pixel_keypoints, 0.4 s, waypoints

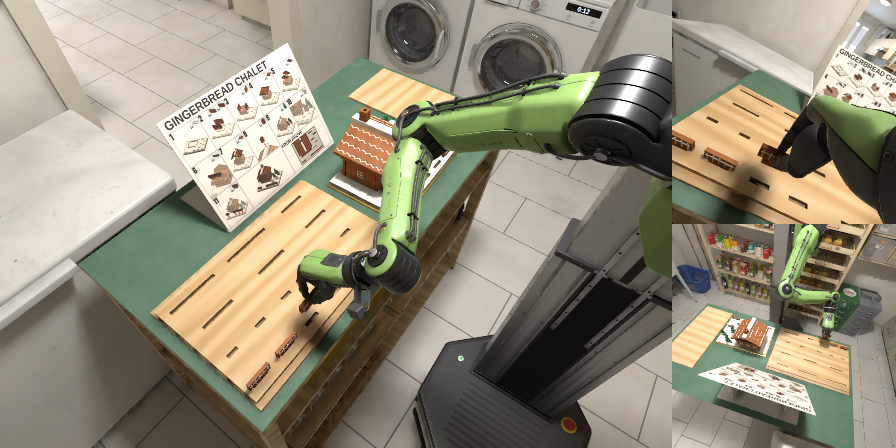R -50 137 812, -24 63 74, -79 -57 23, 0, tips 15 37 124, 16 55 125, 7 45 63, -10 42 56. Base. Camera 836, -1 -62 -78

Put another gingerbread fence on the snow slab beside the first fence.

R484503399474573410466562411t501510497i502491497m500500500r500499501
